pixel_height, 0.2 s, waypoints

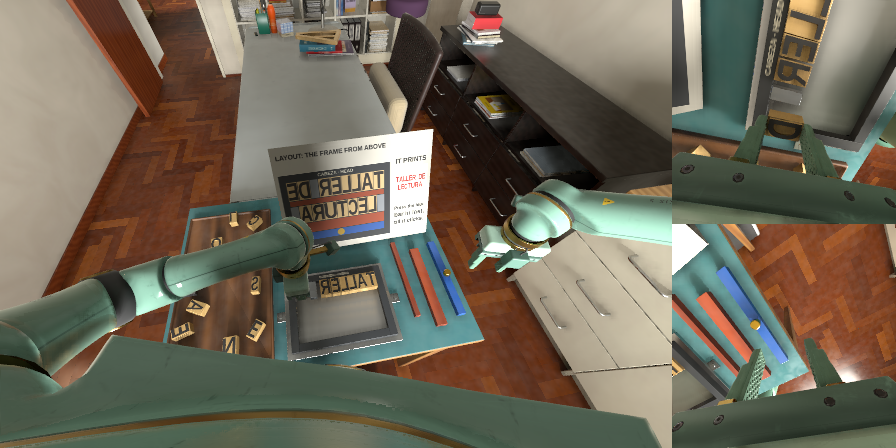R 345 524 246, 0 100 0, 99 0 -13, 50. L -87 583 216, -1 100 -1, 18 0 -98, 41. Base. Camera 654, 0 83 56, 100 0 0

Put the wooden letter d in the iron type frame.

R485263130 L300286065501500499490 B500500500
